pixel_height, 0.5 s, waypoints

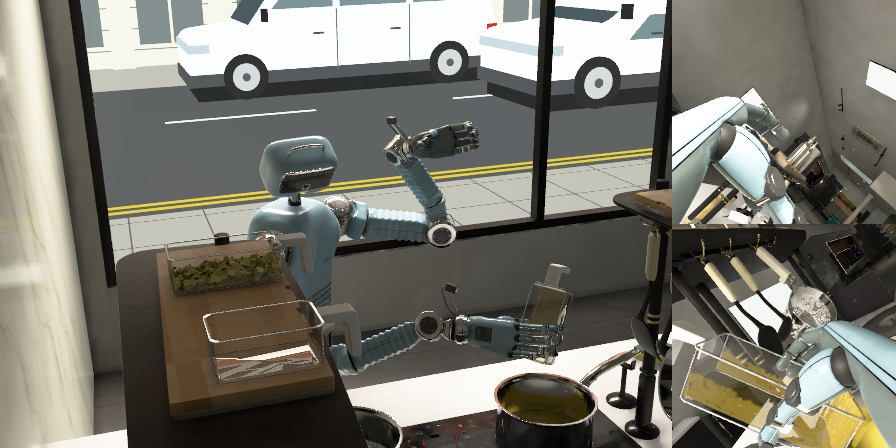R 431 811 1634, 83 19 53, 56 -15 -82, 81, tips 16 42 128, 25 140 128, 6 139 127, -12 139 123, -28 151 106. L 264 454 2004, -23 -7 -97, -94 29 20, 108, tips 16 -23 126, 25 -155 127, 7 -155 127, -11 -156 122, -28 -156 103. Camera 1050, -1 32 95, 100 3 0

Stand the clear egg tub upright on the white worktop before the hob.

R521318222451513543485t500519500i500481501m500490500r500495500l500499501 L444137596
